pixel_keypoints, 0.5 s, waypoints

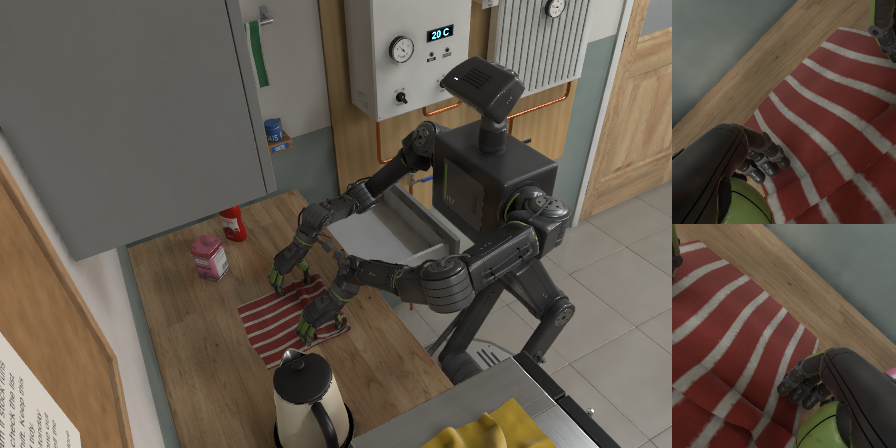R -125 180 1518, 7 79 61, -87 35 -36, 61, tips 15 5 123, 21 81 125, 4 81 125, -13 82 122, -27 84 110. L -42 280 1381, 6 79 61, 96 -22 18, 68, tips 16 -1 123, 21 -84 125, 4 -85 125, -13 -85 122, -28 -87 109. Base. Camera 2002, -9 -78 -62

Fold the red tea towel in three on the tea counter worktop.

R448548499469584502438604496t501490501i500511500m500510500r500510500l500510498 L475611499499651501459667498t499511500i500488500m500489500r500488499l500490497 B500500500
